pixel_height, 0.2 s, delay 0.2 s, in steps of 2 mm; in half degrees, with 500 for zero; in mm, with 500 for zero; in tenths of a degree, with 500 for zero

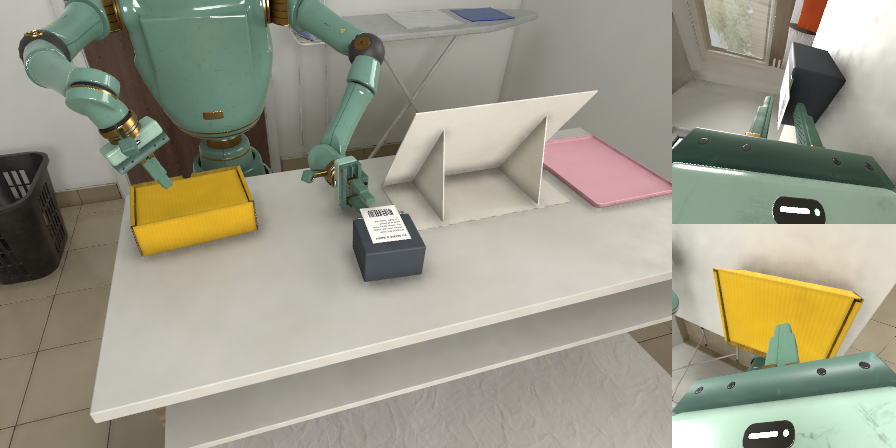R -352 481 753, 32 94 13, -69 32 -65, 0. L 65 543 750, 43 3 -90, -1 100 3, 30. Base. Camera 1400, 0 62 79, 100 1 0

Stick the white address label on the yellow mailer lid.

R164180460500500500501 L369207428500500500500
